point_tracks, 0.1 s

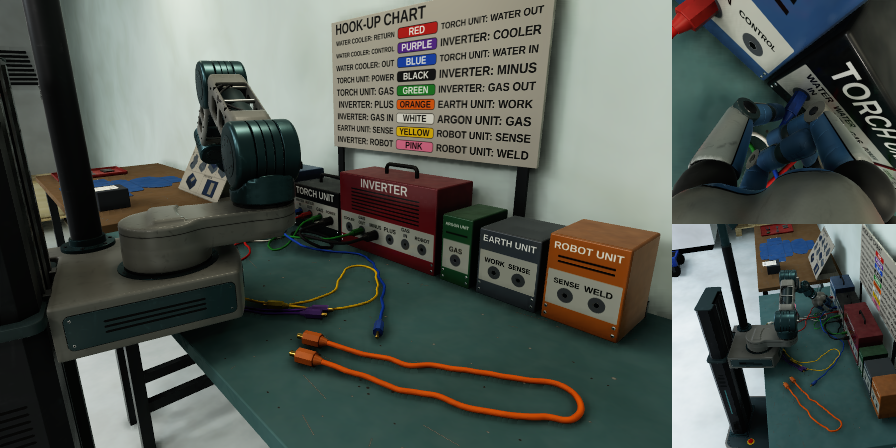R -141 -28 1313, 54 58 61, 63 20 -75, 4, tips 0 -11 157, -14 0 127, 0 12 155, 23 0 96. Base. Camera 391, -2 -96 -28
0: (263.1, 188.6, 1.240)
1: (286.2, 212.9, 1.322)
2: (290.5, 214.3, 1.304)
3: (0.000, -0.011, 0.157)
4: (-0.014, 0.000, 0.127)
5: (0.000, 0.012, 0.155)
6: (0.023, 0.000, 0.096)
base: (0.000, 0.000, 0.000)

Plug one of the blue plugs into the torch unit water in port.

0: (263.0, 188.6, 1.240)
1: (285.1, 212.5, 1.326)
2: (291.5, 214.6, 1.300)
3: (0.000, -0.018, 0.157)
5: (0.000, 0.016, 0.155)
6: (0.024, 0.000, 0.099)
